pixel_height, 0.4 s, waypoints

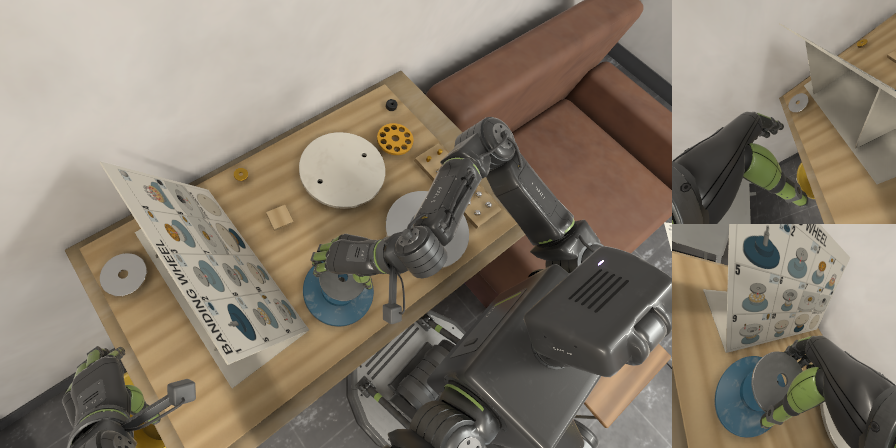R 72 774 229, -1 100 0, -96 -1 26, 89, tips 15 -9 124, 21 96 125, 4 93 125, -13 90 121, -27 90 109. L -258 685 23, 1 100 1, 64 0 -77, 96, tips 15 12 123, 21 -106 124, 4 -106 125, -13 -107 122, -28 -104 102. Base. Camera 904, 7 91 41, 100 -8 0

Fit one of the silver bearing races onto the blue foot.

R341277123500500499469t498521504i499487501m500492500r500498500l500500500 L133384219501500500500
